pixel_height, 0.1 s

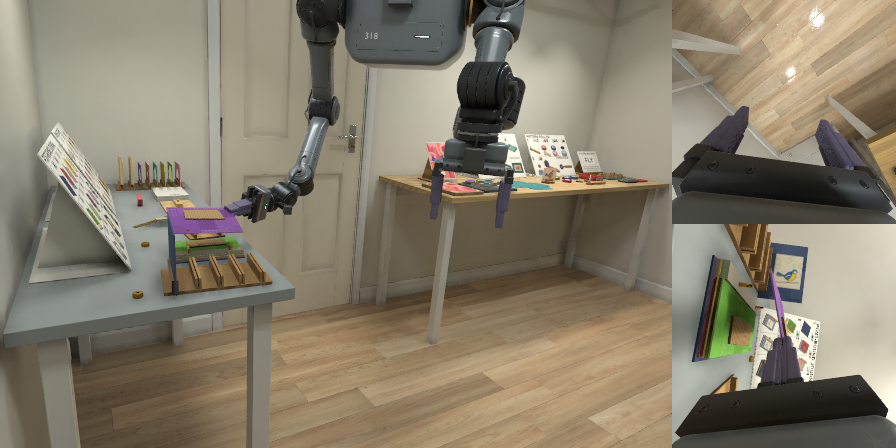R -265 297 1148, -59 5 -81, 21 -95 -22, 1. L 229 169 717, 0 100 0, 95 0 -31, 94. Base. Camera 397, 2 27 96, 100 -6 0

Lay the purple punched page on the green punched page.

R231214086496509490499 L465214227 B500500500
